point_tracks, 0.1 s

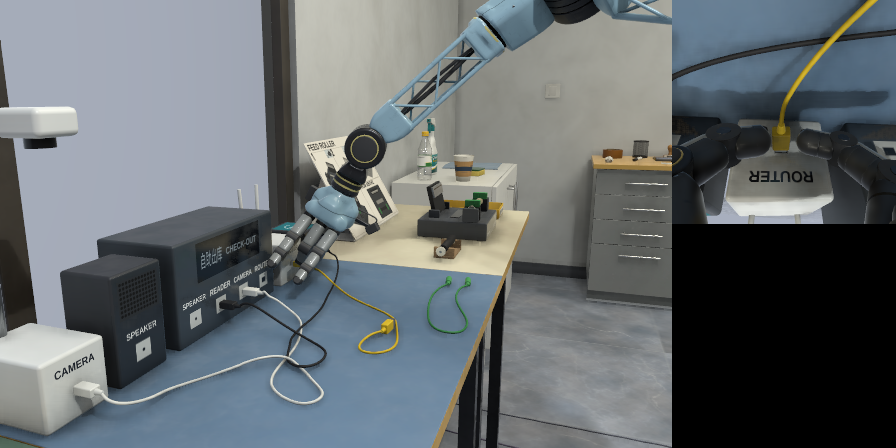R -62 81 1233, -44 85 29, -32 16 -93, 21, tips 0 -23 158, 30 125 157, 0 21 160, -30 125 157. Camera 382, -1 -98 -21
0: (330.5, 212.7, 1.198)
1: (309.3, 258.9, 1.252)
2: (302.3, 263.0, 1.214)
3: (0.000, -0.023, 0.158)
4: (0.030, 0.125, 0.157)
5: (0.000, 0.021, 0.160)
6: (-0.030, 0.125, 0.157)

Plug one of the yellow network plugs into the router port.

0: (335.9, 214.9, 1.193)
1: (312.4, 259.6, 1.250)
2: (305.2, 263.8, 1.212)
